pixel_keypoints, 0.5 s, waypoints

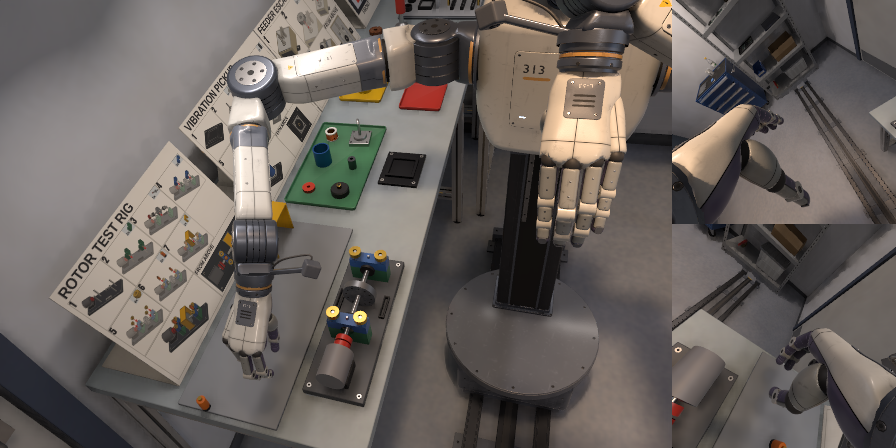R -117 236 956, 17 67 73, -30 74 -61, 32, tips 15 23 124, 24 70 125, 6 70 125, -10 41 66, -21 39 59. L 244 -32 612, 16 67 73, 30 -73 61, 96, tips 15 12 123, 21 -106 124, 4 -106 125, -13 -107 122, -28 -104 102. Base. Camera 948, -16 -67 -73

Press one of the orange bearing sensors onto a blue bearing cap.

R331703542366731536345771541t500500500i499500500m500500499r500500500l500500500 L730324500717405500711513500 B500500500
